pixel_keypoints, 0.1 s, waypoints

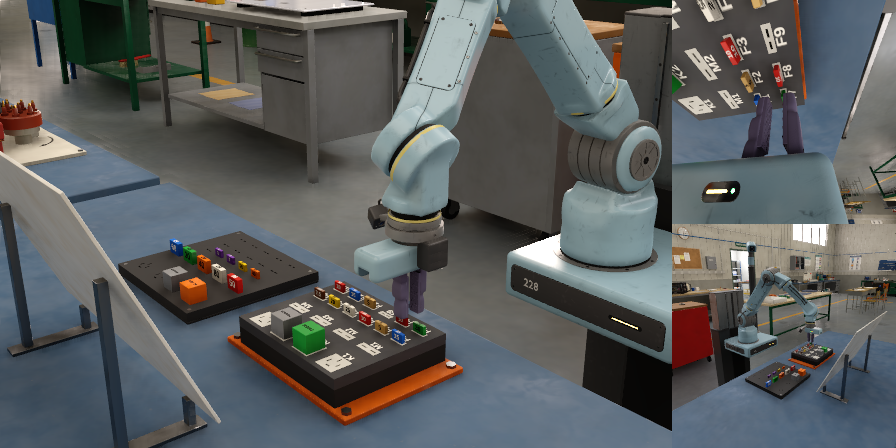R 95 97 1047, 2 94 35, 80 -23 56, 14. Base. Camera 537, -2 -94 -35

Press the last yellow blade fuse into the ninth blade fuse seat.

R524441561515578559536567558 B500500500
